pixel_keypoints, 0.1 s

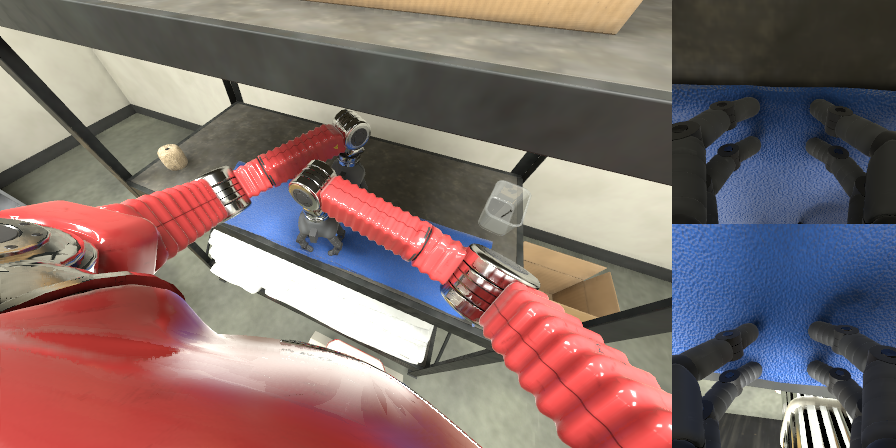R -38 56 640, 2 55 84, 98 17 -13, 39, tips 18 -27 146, 18 27 146, -18 28 146, -18 -28 147. L 31 -78 736, -2 61 79, 92 32 -22, 39, tips 18 28 146, 18 -27 147, -18 -28 146, -18 27 146. Head 25 54. Camera 1435, 0 -58 -81

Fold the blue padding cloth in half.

R482493502477527501495532502t500505500i500496500m500496500r500505500 L511418502516466503501459500t500495500i500505500m500505500r500495500
